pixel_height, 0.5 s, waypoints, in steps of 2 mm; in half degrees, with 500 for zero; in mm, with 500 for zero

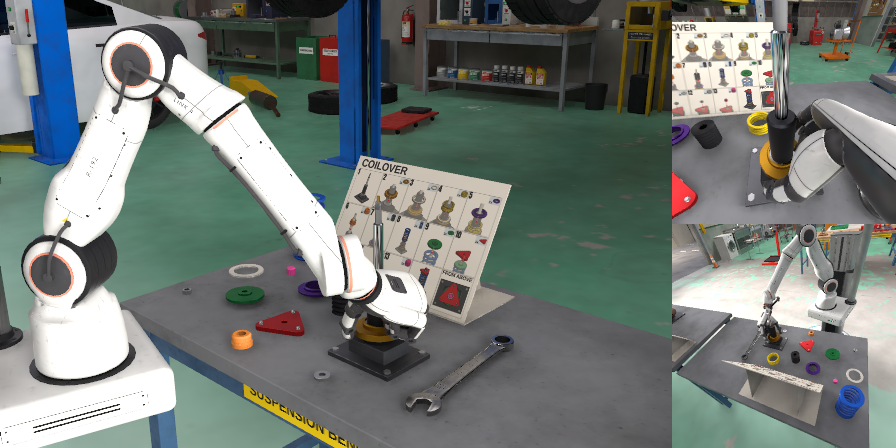R 68 607 1270, -18 83 53, 93 -2 36, 63, tips 21 8 176, 21 124 178, 9 62 105, -14 57 91, -31 56 83. Camera 1391, -1 31 95, 100 2 0

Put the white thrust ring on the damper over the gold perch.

R379296422500500500501t500500500i500500500m500500500r500500502l501499502
